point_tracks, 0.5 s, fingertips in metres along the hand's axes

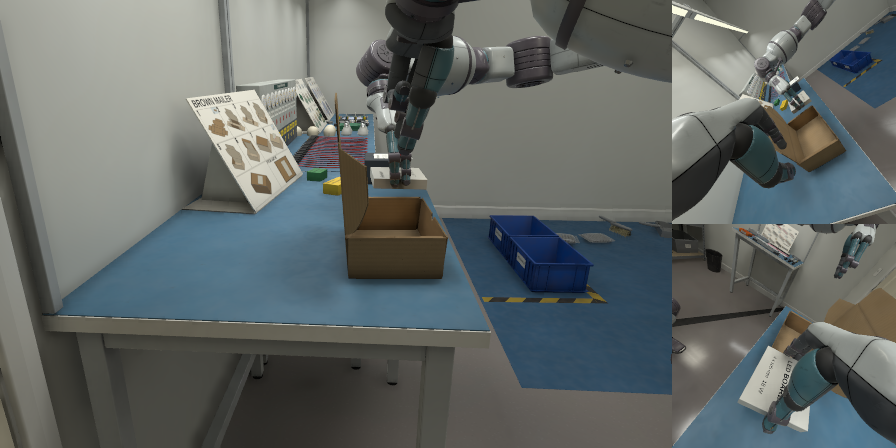R 137 -118 1007, 9 94 33, -1 33 -94, 108, tips 22 -7 154, 29 122 156, 6 122 155. L 87 -117 580, -12 85 51, 1 51 -86, 16, tips 22 -33 153, 23 -84 155, 8 -54 93. Base. Camera 332, 0 -95 -32
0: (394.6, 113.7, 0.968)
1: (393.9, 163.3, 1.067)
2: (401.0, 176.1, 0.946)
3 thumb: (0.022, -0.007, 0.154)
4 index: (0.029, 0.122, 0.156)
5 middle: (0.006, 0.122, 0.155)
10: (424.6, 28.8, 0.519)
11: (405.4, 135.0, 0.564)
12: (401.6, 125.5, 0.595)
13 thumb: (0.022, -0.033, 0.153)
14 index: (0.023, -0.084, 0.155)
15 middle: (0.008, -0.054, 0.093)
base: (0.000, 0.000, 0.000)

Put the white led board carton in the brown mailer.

0: (392.9, 119.3, 0.851)
1: (392.4, 175.5, 0.944)
2: (399.4, 189.5, 0.837)
3 thumb: (0.024, 0.022, 0.158)
4 index: (0.029, 0.109, 0.158)
5 middle: (0.006, 0.117, 0.155)
10: (424.8, 28.4, 0.518)
11: (405.4, 134.8, 0.564)
12: (401.6, 125.1, 0.595)
15 middle: (0.008, -0.055, 0.093)
